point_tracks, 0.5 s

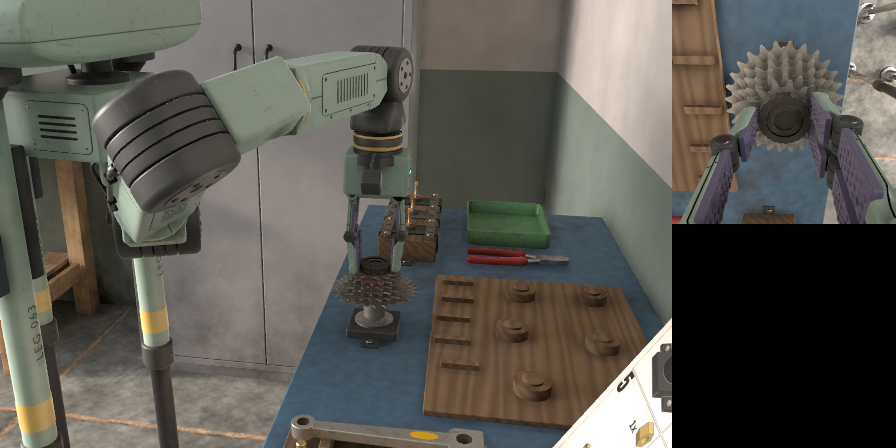R 54 44 933, 0 94 34, -99 -5 16, 42. Base. Camera 459, 0 -94 -34
0: (376.4, 170.2, 0.892)
1: (397.4, 256.5, 0.928)
2: (352.4, 253.7, 0.938)
base: (0.000, 0.000, 0.000)

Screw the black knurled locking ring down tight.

0: (375.7, 168.7, 0.892)
1: (401.8, 255.4, 0.926)
2: (346.9, 252.1, 0.938)
